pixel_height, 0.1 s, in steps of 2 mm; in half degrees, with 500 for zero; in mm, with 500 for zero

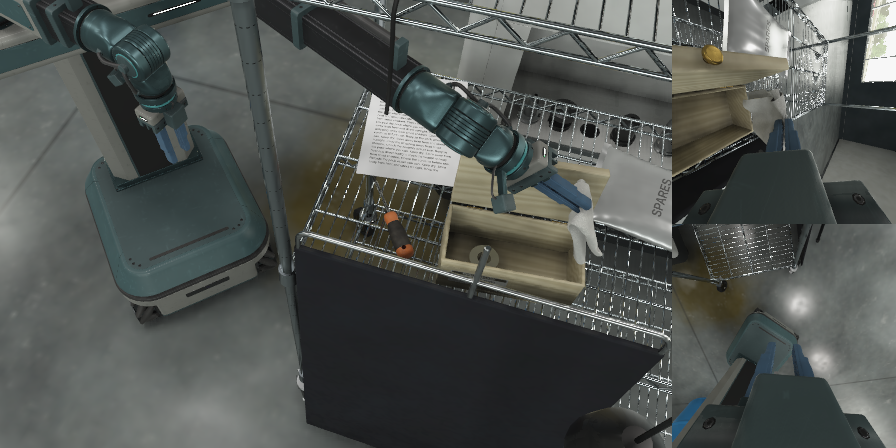R -306 891 721, 0 100 1, -56 1 -83, 24. L 365 788 526, 81 56 -16, 55 -83 -11, 3. Camera 1812, -1 85 53, 100 1 0

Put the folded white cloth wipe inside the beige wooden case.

R177149461 L579203512500500500498
